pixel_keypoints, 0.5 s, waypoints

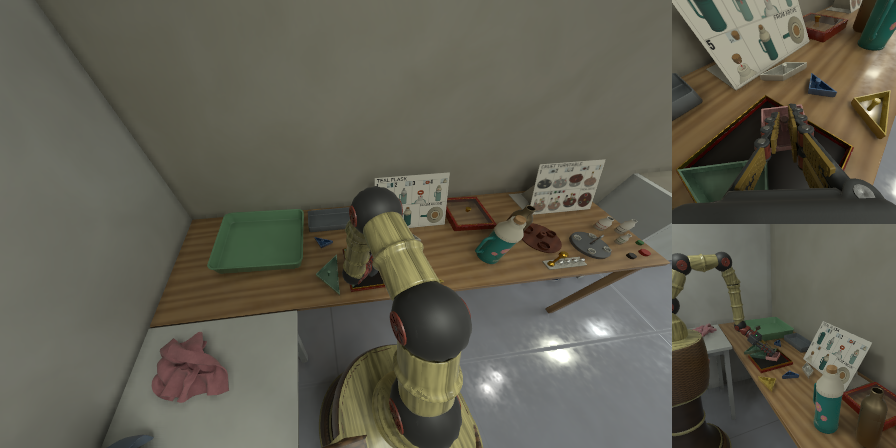R 218 155 1069, 55 -11 83, 75 50 -43, 14. Base. Camera 1779, 0 -66 -75

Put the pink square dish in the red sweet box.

R533559517541548512545551518
